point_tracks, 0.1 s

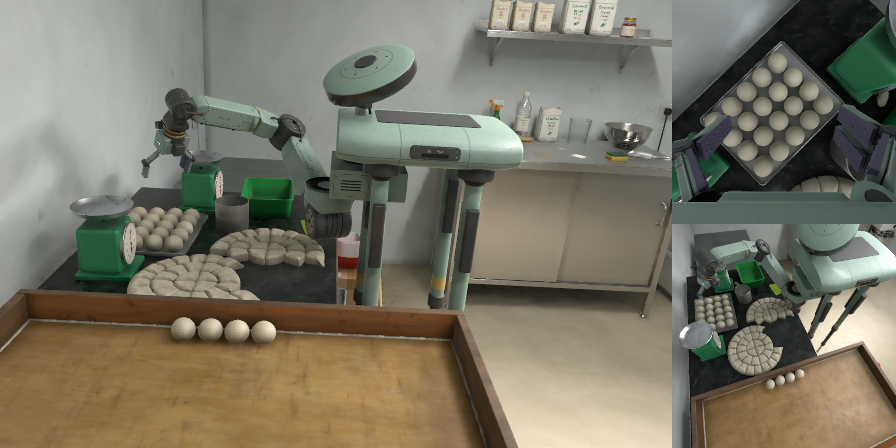R -517 -155 1744, -35 71 61, 71 -22 67, 120. Base. Camera 717, 6 -93 -36
0: (171.1, 139.9, 1.671)
1: (142.4, 175.5, 1.697)
2: (184.4, 167.9, 1.791)
base: (0.000, 0.000, 0.000)

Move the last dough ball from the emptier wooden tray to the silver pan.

0: (166.7, 137.3, 1.647)
1: (136.7, 172.3, 1.675)
2: (179.6, 165.1, 1.769)
